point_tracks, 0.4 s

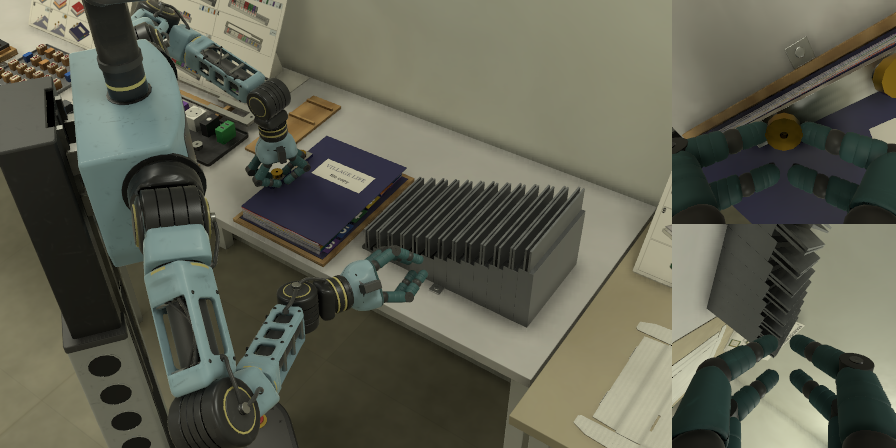R 131 76 1456, 87 -27 41, -27 -96 -5, 9, tips 19 -13 131, 19 13 131, -19 13 131, -19 -13 131. L -119 -86 1845, 7 74 67, 92 -30 24, 19, tips 19 17 109, 19 -18 109, -19 -11 106, -19 11 105. Base. Camera 1211, -7 -74 -67
0: (351.3, 288.1, 1.406)
1: (414.1, 275.4, 1.456)
2: (409.6, 259.0, 1.455)
3: (0.019, -0.013, 0.131)
4: (0.019, 0.013, 0.131)
5: (-0.019, 0.013, 0.131)
6: (-0.019, -0.013, 0.131)
10: (273.6, 138.7, 1.765)
11: (288.3, 180.7, 1.850)
12: (271.5, 185.9, 1.841)
13: (0.019, 0.017, 0.109)
14: (0.019, -0.018, 0.109)
15: (-0.019, -0.011, 0.106)
16: (-0.019, 0.011, 0.105)
base: (0.000, 0.000, 0.000)

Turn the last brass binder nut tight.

0: (351.1, 288.2, 1.406)
1: (413.9, 275.4, 1.456)
2: (409.4, 259.1, 1.455)
3: (0.019, -0.012, 0.131)
4: (0.019, 0.012, 0.131)
6: (-0.019, -0.012, 0.131)
10: (266.3, 139.0, 1.766)
11: (277.9, 184.8, 1.842)
12: (268.0, 182.4, 1.850)
13: (0.019, 0.012, 0.106)
14: (0.019, -0.010, 0.105)
